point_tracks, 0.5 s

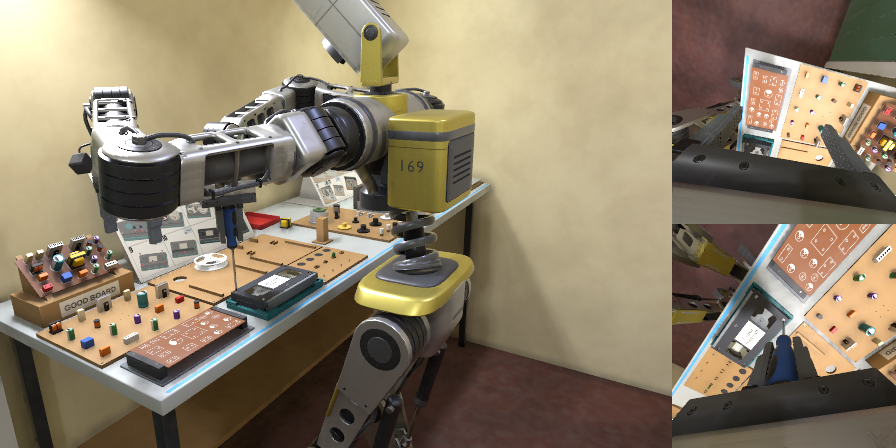R -223 26 1073, 3 95 30, -93 13 -34, 25. L -351 11 870, 2 95 30, -84 -14 52, 110. Base. Camera 1304, -2 -95 -30
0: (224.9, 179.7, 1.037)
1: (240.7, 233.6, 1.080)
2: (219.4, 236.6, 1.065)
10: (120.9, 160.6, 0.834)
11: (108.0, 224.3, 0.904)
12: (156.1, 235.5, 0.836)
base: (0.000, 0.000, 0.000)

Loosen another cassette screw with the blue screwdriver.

0: (225.6, 179.5, 1.037)
1: (233.2, 235.9, 1.065)
2: (228.1, 233.9, 1.079)
10: (121.0, 160.8, 0.834)
11: (108.1, 224.5, 0.904)
12: (156.2, 235.7, 0.836)
